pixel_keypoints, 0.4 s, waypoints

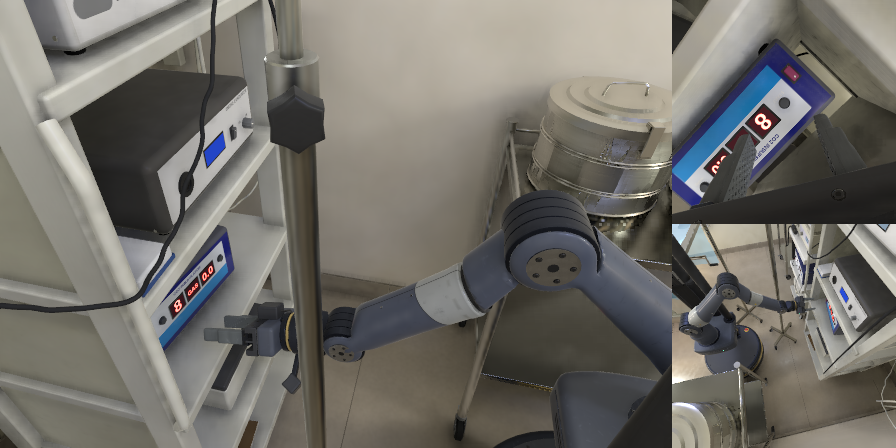R -198 180 782, -96 2 28, -27 12 -96, 56. Camera 726, -1 -78 -62

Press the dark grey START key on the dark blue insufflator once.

R476660484425637517391676448
